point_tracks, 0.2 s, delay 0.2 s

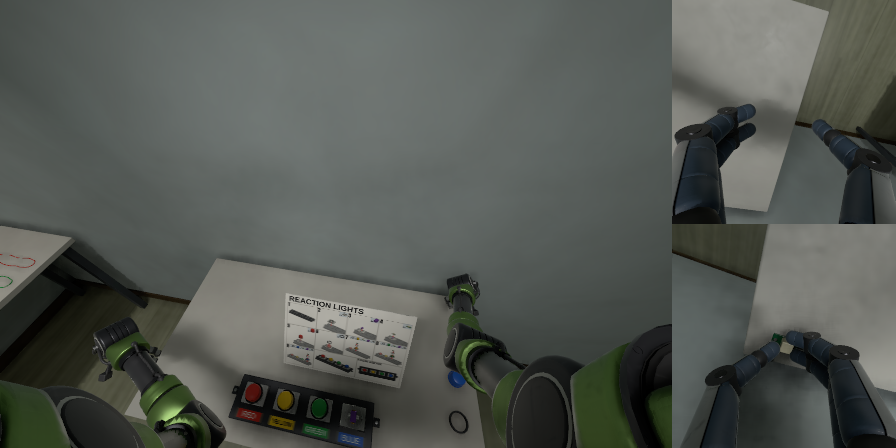R 496 331 1043, -1 58 81, -97 18 -14, 8, tips 0 -13 145, 12 11 146, -12 13 147. L -628 432 807, 0 66 75, -100 -4 3, 62, tips 0 40 145, 12 -39 147, -12 -39 147. Base. Camera 1025, 0 -66 -75
0: (465.6, 291.6, 0.946)
1: (456.1, 301.1, 1.045)
2: (450.1, 302.6, 1.041)
3: (0.000, -0.013, 0.145)
4: (0.012, 0.011, 0.146)
5: (-0.012, 0.013, 0.147)
10: (117.0, 345.6, 0.716)
11: (129.3, 355.4, 0.808)
12: (153.9, 356.8, 0.805)
13: (0.000, 0.040, 0.145)
14: (0.012, -0.039, 0.147)
15: (-0.012, -0.039, 0.147)
base: (0.000, 0.000, 0.000)

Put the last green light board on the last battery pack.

0: (466.4, 290.6, 0.940)
1: (456.0, 300.5, 1.039)
2: (451.6, 301.6, 1.036)
3: (0.000, -0.002, 0.140)
4: (0.012, 0.002, 0.142)
5: (-0.012, 0.004, 0.142)
10: (117.0, 345.7, 0.716)
11: (129.3, 355.5, 0.808)
12: (153.9, 356.8, 0.805)
